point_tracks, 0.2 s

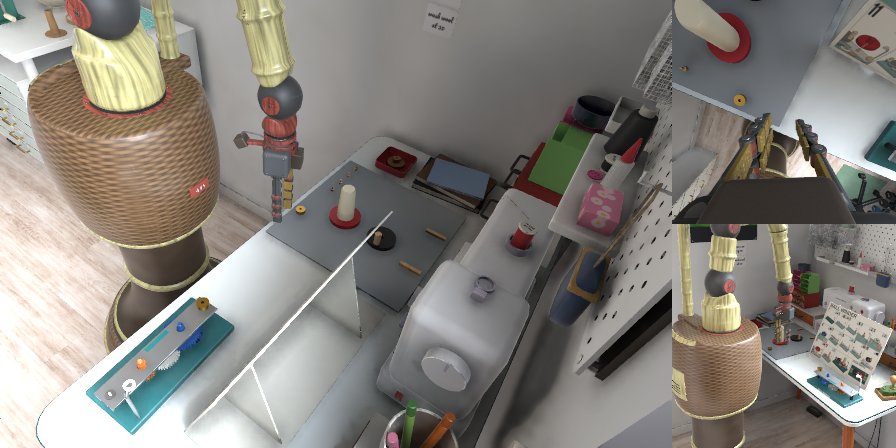R -128 -38 989, -9 70 70, -13 69 -71, 38. Base. Camera 1542, 8 -70 -71
0: (279.0, 164.2, 0.904)
1: (281.5, 198.0, 1.009)
2: (276.0, 214.9, 0.968)
base: (0.000, 0.000, 0.000)

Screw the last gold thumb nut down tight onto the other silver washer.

0: (287.5, 156.0, 0.928)
1: (287.3, 189.4, 1.033)
2: (286.4, 206.1, 0.992)
